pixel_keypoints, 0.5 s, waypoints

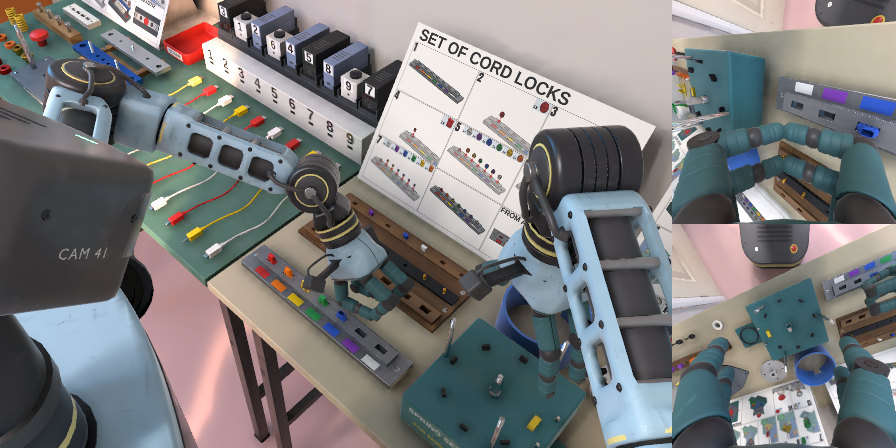R 197 108 636, 2 68 73, -40 -67 63, 112, tips 19 -66 131, 19 66 131, -19 66 131, -19 -66 131. L 71 131 867, 45 84 29, -63 7 77, 0, tips 19 6 108, 19 -6 108, -19 -6 109, -19 6 109. Base. Camera 791, -2 -68 -73

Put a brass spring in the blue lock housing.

R713541500 L479531535530631487540620494t500499499i500503498m500503498r500497498 B500500500
